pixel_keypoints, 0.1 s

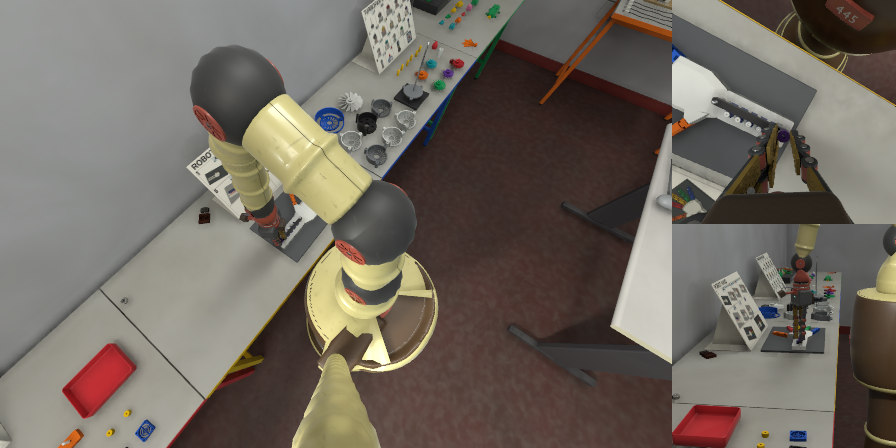R -213 57 958, -1 41 91, -10 91 -41, 18. Camera 971, 0 -41 -91

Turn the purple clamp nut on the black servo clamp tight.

R436502500444512503442530498
